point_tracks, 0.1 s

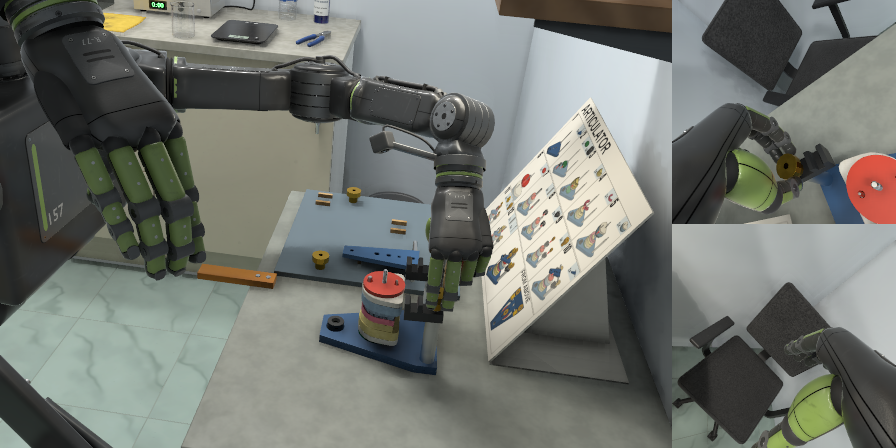R -146 -4 524, -7 87 49, 73 38 -57, 96, tips 15 -12 123, 21 106 124, 4 106 125, -13 107 122, -28 104 102. L 132 89 915, -4 87 50, 7 -49 87, 21, tips 15 -29 124, 24 -65 125, 6 -65 125, -10 -43 56, -22 -42 51. Base. Camera 645, 7 -87 -49
0: (126.4, 58.9, 0.465)
1: (97.2, 189.8, 0.557)
2: (186.4, 248.9, 0.491)
3: (0.015, -0.012, 0.123)
4: (0.021, 0.106, 0.124)
5: (0.004, 0.106, 0.125)
6: (-0.013, 0.107, 0.122)
7: (-0.028, 0.104, 0.102)
10: (448.2, 210.3, 0.856)
11: (436.3, 282.5, 0.933)
12: (438.1, 300.7, 0.897)
13: (0.015, -0.029, 0.124)
14: (0.024, -0.065, 0.125)
15: (0.006, -0.065, 0.125)
16: (-0.010, -0.043, 0.056)
17: (-0.022, -0.042, 0.051)
base: (0.000, 0.000, 0.000)

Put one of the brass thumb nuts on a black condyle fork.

0: (126.2, 59.4, 0.465)
1: (97.2, 190.4, 0.557)
2: (186.4, 249.5, 0.491)
10: (449.1, 211.4, 0.856)
11: (439.2, 287.6, 0.925)
12: (435.3, 298.4, 0.903)
13: (0.014, -0.040, 0.121)
14: (0.023, -0.060, 0.124)
15: (0.006, -0.059, 0.123)
16: (-0.011, -0.043, 0.056)
17: (-0.021, -0.041, 0.052)
